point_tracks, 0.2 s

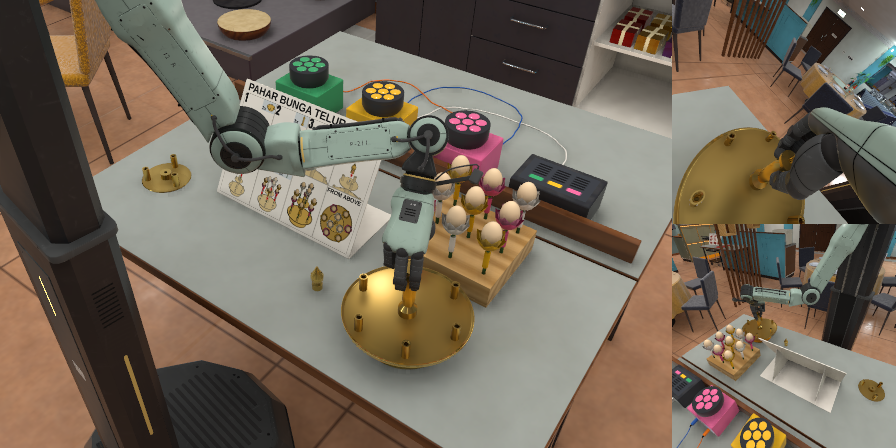R 142 96 1234, 0 75 66, -34 62 -71, 21, tips 20 34 149, 31 74 150, 8 75 150, -14 52 67. Base. Camera 1060, 0 -75 -66
0: (415.7, 226.3, 1.156)
1: (413.2, 266.9, 1.249)
2: (407.5, 281.6, 1.220)
3: (0.020, 0.034, 0.149)
4: (0.031, 0.074, 0.150)
5: (0.008, 0.075, 0.150)
6: (-0.014, 0.052, 0.067)
base: (0.000, 0.000, 0.000)

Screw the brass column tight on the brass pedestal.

0: (415.7, 226.3, 1.156)
1: (413.6, 265.7, 1.252)
2: (407.0, 283.0, 1.217)
3: (0.020, 0.029, 0.149)
4: (0.031, 0.080, 0.150)
5: (0.008, 0.081, 0.150)
6: (-0.014, 0.051, 0.068)
